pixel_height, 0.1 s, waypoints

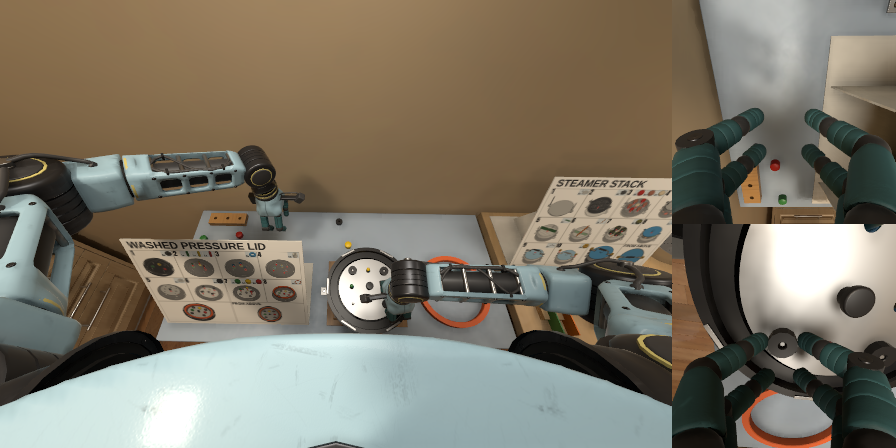R 155 639 117, 8 100 2, -14 0 99, 24, tips 19 -21 131, 19 19 131, -19 16 130, -19 -17 130. L -171 574 339, 0 100 0, -3 0 -100, 34, tips 18 25 131, 19 -25 131, -19 -25 131, -19 25 131. Base. Head 0 60. Camera 730, 0 87 49, 100 0 0

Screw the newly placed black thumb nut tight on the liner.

R391300090500482500499t500497499i500498500m500500501r500501501 L278219156500500500501t500501500i500500500m500500500r500500500 B500499500 E501498
